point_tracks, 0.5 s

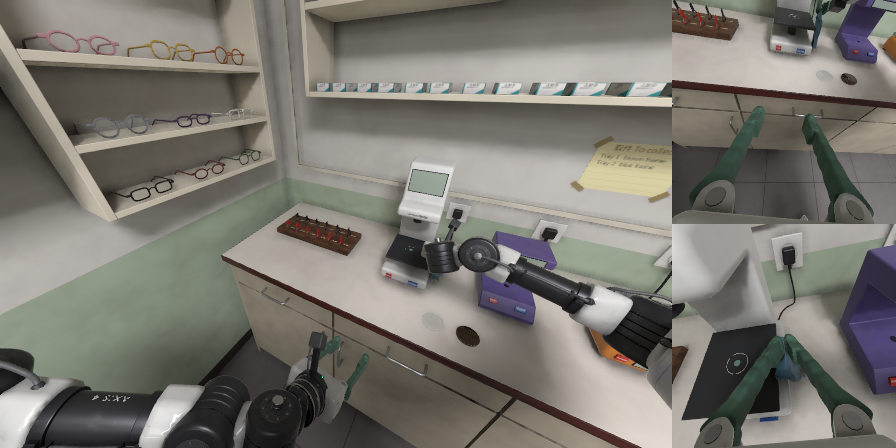R 366 90 794, 40 3 92, 88 25 -40, 2. L 29 303 524, 47 7 88, 83 29 -47, 61. Camera 646, 0 -85 -53
0: (439.0, 251.4, 0.684)
1: (435.0, 247.5, 0.799)
2: (441.5, 249.3, 0.790)
10: (320.2, 380.5, 0.419)
11: (362.8, 362.7, 0.505)
12: (333.0, 343.1, 0.543)

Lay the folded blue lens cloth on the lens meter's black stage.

0: (417.7, 248.1, 0.710)
1: (416.2, 244.7, 0.825)
2: (423.0, 246.6, 0.816)
10: (320.0, 380.5, 0.418)
11: (362.6, 362.7, 0.505)
12: (332.8, 343.1, 0.543)
